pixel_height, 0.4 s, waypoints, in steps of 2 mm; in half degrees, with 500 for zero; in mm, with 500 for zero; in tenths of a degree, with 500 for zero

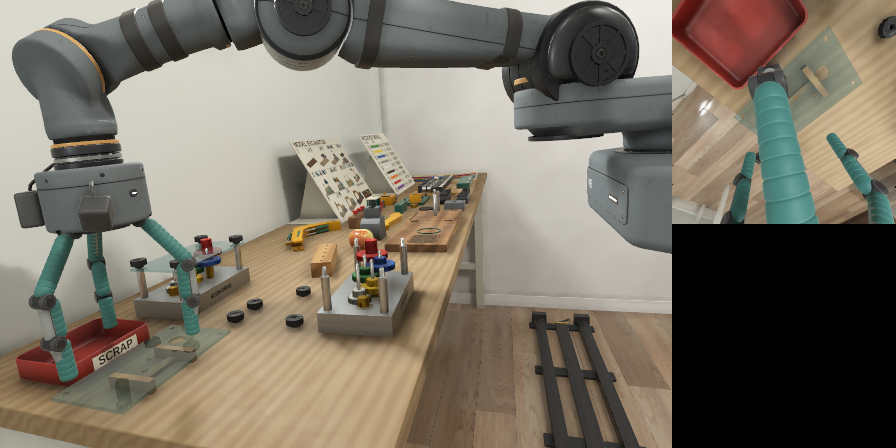R -252 206 462, 2 100 0, 35 -1 94, 128. Base. Camera 1062, -2 19 98, 100 8 0

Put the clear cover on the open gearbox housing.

R130378407500501501500 B500500500
